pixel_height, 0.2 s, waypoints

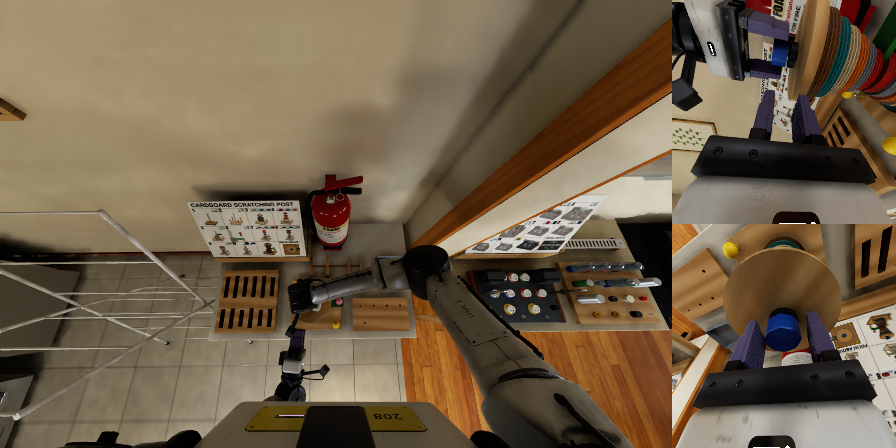R -90 807 34, 0 100 0, -97 0 23, 52. L -124 823 -70, 9 0 100, 1 100 0, 24. Base. Head 0 69. Camera 1073, 0 93 36, 100 0 0

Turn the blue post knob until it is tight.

R309299266500493500500 L298332250 B500500500
